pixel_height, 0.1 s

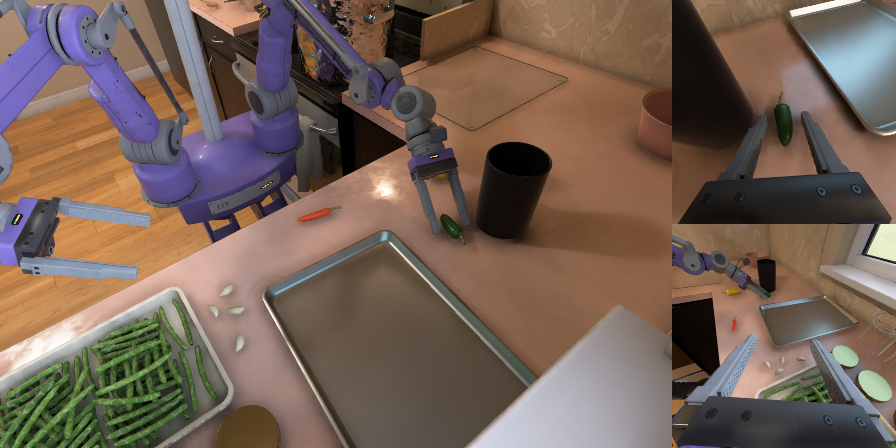R -299 376 363, 90 42 13, 13 5 -99, 80. L 171 553 541, 22 63 -75, -96 0 -28, 50. Camera 570, -6 70 71, 100 8 0

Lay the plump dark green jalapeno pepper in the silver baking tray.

L449222017500500500468
